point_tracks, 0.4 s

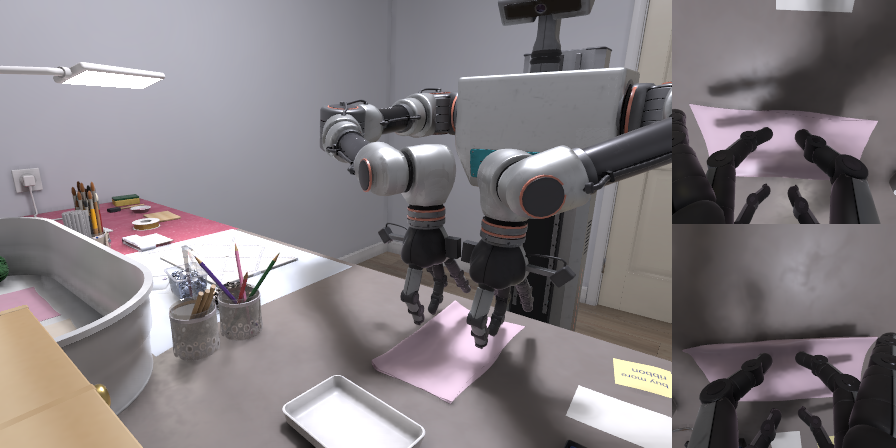R 151 143 697, 5 97 23, 67 -21 71, 26, tips 0 -23 145, 23 101 131, 0 21 146, -23 101 131. L 230 162 628, -2 95 30, -67 21 -71, 25, tips 0 22 145, 23 -102 129, 0 -21 147, -23 -103 129. Base. Camera 373, -1 -96 -27
0: (425.1, 239.3, 0.668)
1: (417.9, 312.9, 0.680)
2: (432.0, 303.3, 0.713)
3: (0.000, -0.023, 0.145)
4: (0.023, 0.101, 0.131)
5: (0.000, 0.021, 0.146)
6: (-0.023, 0.101, 0.131)
10: (498.1, 256.2, 0.592)
11: (480.5, 335.7, 0.612)
12: (492.8, 324.1, 0.644)
13: (0.000, 0.022, 0.145)
14: (0.023, -0.102, 0.129)
15: (0.000, -0.021, 0.147)
16: (-0.023, -0.103, 0.129)
base: (0.000, 0.000, 0.000)

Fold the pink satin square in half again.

0: (424.1, 255.4, 0.678)
1: (417.0, 327.7, 0.690)
2: (431.0, 317.7, 0.722)
4: (0.023, 0.103, 0.129)
5: (0.000, 0.021, 0.147)
6: (-0.023, 0.103, 0.129)
10: (495.5, 274.1, 0.600)
11: (478.1, 351.6, 0.622)
12: (490.5, 339.4, 0.653)
14: (0.023, -0.102, 0.130)
